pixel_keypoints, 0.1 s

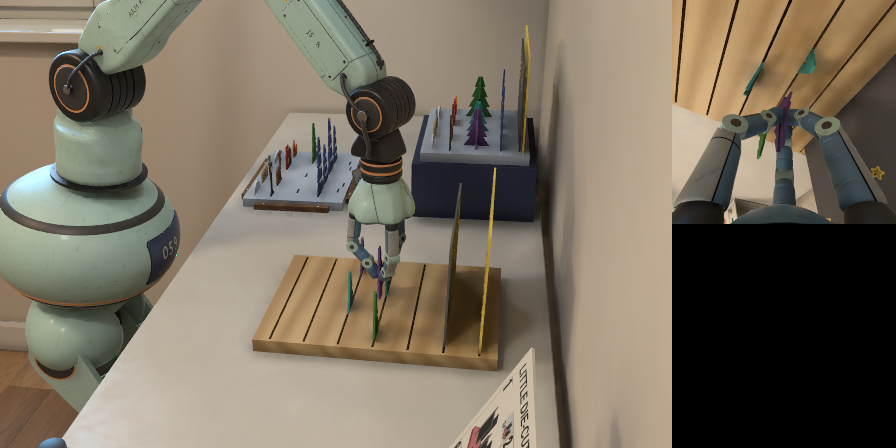R 68 68 1310, 3 91 42, 98 6 -18, 0, tips 0 -9 146, 5 4 146, -6 4 146. Base. Camera 712, -3 -90 -43

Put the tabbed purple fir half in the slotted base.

R536431511521540513553543509t500524484i472482474m528483475 B500500500
